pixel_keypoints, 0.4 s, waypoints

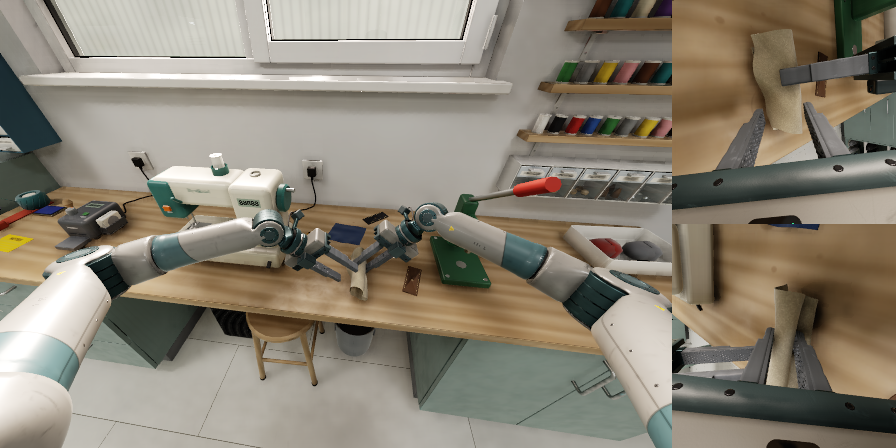R 78 129 725, -63 57 52, 77 56 32, 28. L 26 138 673, 71 50 49, 70 -51 -49, 56. Base. Camera 587, 0 -80 -61

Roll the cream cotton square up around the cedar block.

R557533504521555500530565498 L490549535528570533512583523 B500500500
